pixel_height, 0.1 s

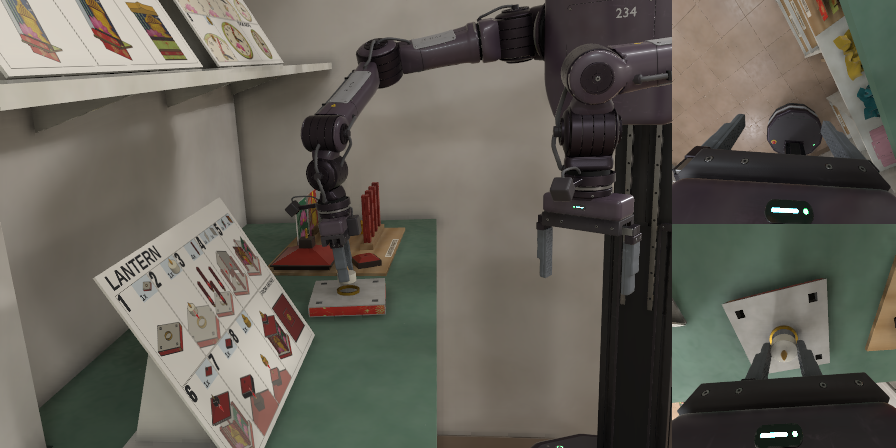R -8 413 1224, 11 99 -2, 20 0 98, 36. L 335 319 860, 0 100 0, -68 0 73, 110. Base. Camera 479, -2 25 97, 100 7 0

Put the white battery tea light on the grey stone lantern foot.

R345274060500500500490 L584275160500500500500 B500500500
